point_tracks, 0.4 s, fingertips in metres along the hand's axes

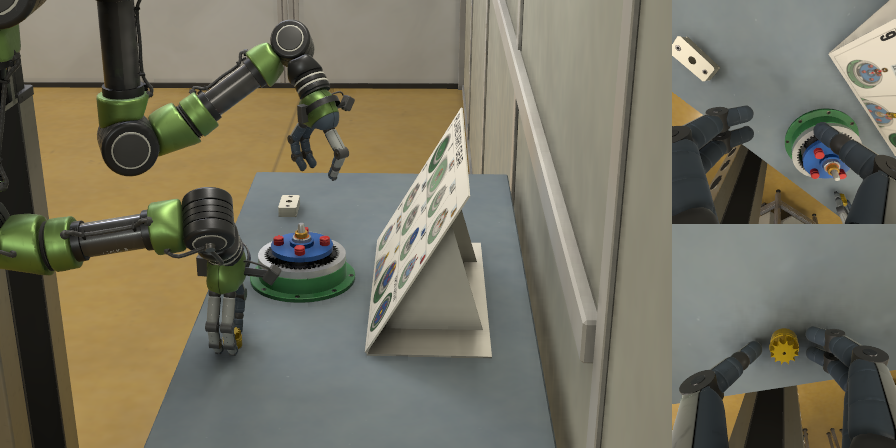R -163 172 1716, 2 92 40, -20 39 -90, 46, tips 0 -32 145, 12 31 147, -12 31 147. L -29 -98 2029, 2 92 39, 62 29 -73, 59, tips 0 38 136, 12 -38 137, -12 -38 137. Base. Camera 852, -2 -92 -39
0: (225.8, 264.2, 1.669)
1: (236.1, 323.9, 1.746)
2: (224.2, 344.4, 1.687)
3 thumb: (0.000, -0.032, 0.145)
4 index: (0.012, 0.031, 0.147)
5 middle: (-0.012, 0.031, 0.147)
10: (317.2, 107.0, 1.982)
11: (332.3, 175.5, 2.000)
12: (306.1, 164.4, 2.058)
13 thumb: (0.000, 0.038, 0.136)
14 index: (0.012, -0.038, 0.137)
15 middle: (-0.012, -0.038, 0.137)
base: (0.000, 0.000, 0.000)

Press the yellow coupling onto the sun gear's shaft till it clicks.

0: (225.9, 264.3, 1.669)
1: (236.1, 324.1, 1.746)
2: (224.2, 344.4, 1.687)
5 middle: (-0.012, 0.032, 0.147)
10: (326.4, 93.7, 2.053)
11: (343.0, 160.8, 2.067)
12: (313.2, 148.5, 2.134)
13 thumb: (0.000, 0.045, 0.144)
14 index: (0.012, -0.044, 0.147)
15 middle: (-0.012, -0.045, 0.147)
